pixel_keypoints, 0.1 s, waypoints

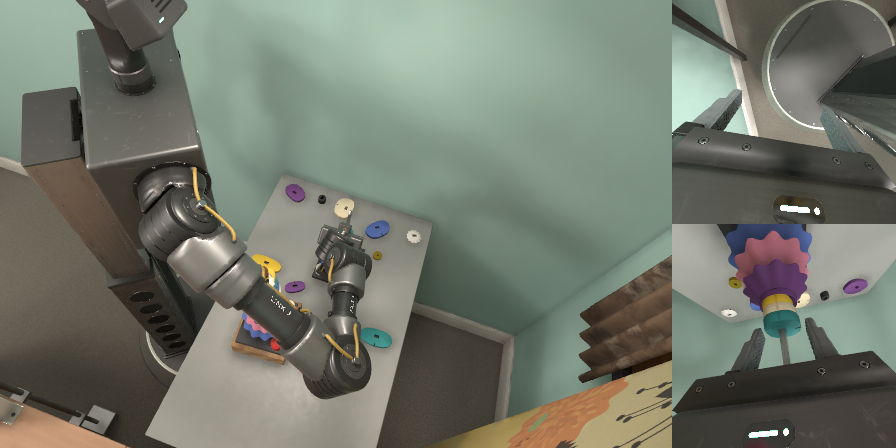R 26 31 1220, 14 -12 98, -94 -32 9, 57. L -496 61 1554, 26 60 76, -67 68 -31, 110. Base. Camera 1967, 9 -53 -84

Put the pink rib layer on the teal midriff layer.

R502526485520522487494509487 L345494500348542500376505500 B500500501
